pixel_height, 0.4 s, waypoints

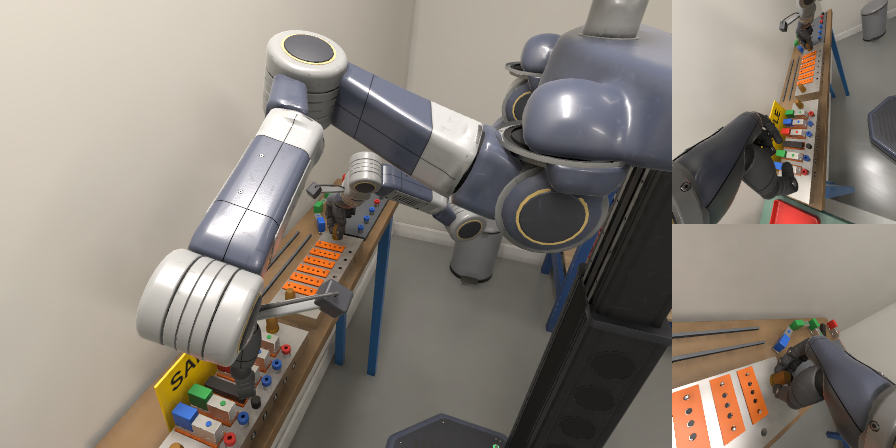R 12 543 850, -1 100 0, -33 0 94, 13, tips 14 31 124, 24 60 126, 6 60 126, -10 43 56, -22 41 51. L -102 404 323, 0 100 0, 24 0 -97, 18, tips 17 -23 106, 17 -70 107, 6 -44 74, -10 -40 66, -21 -39 60. Base. Camera 581, 1 52 85, 100 -2 0

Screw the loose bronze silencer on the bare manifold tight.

R335230040500500500504t500497500i500503500m500502500r500500500l501498501 L245366177500501500501t500501501i500500500m500500500r500500499l500500500 B500500500
